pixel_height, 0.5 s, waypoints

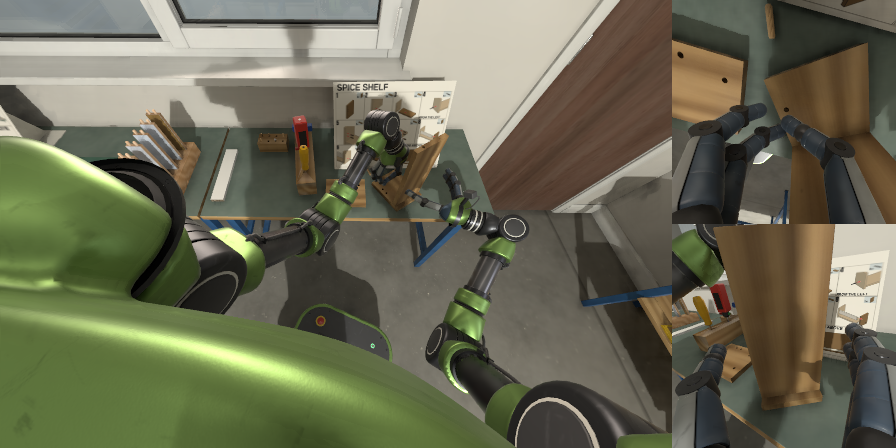R 285 547 430, -47 5 88, 88 -1 47, 126, tips 0 -75 145, 12 74 147, -12 74 147. L 177 646 525, -8 99 -8, 98 9 15, 4, tips 0 5 144, 12 -27 147, -12 -4 145. Base. Camera 709, 0 88 47, 100 0 0

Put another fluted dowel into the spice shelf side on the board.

R428183162500499500500t500500500i500501500m500499500 L379171083516513505511t500511501i500511500m500488501 B500500500
